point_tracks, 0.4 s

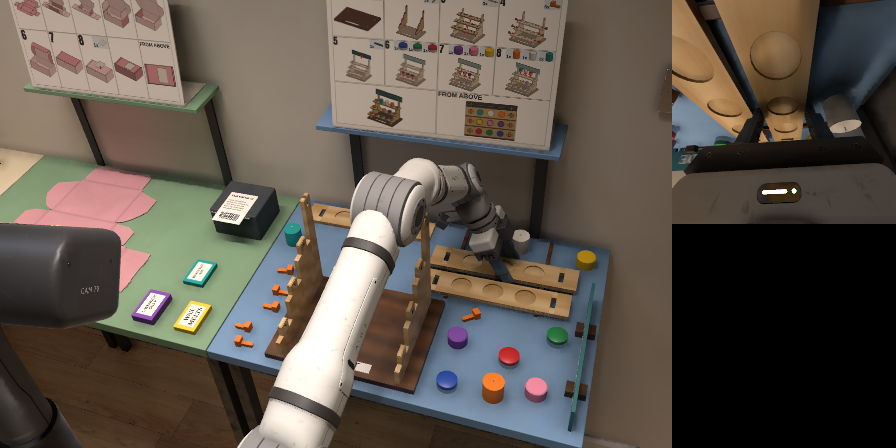R 360 88 1467, 53 74 42, 36 -64 68, 58. Base. Camera 1090, -11 -75 -66
0: (483.3, 222.9, 1.416)
1: (505.1, 278.7, 1.441)
2: (512.4, 253.0, 1.493)
base: (0.000, 0.000, 0.000)

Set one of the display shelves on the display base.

0: (483.4, 221.5, 1.414)
1: (505.7, 275.7, 1.442)
2: (512.0, 253.3, 1.488)
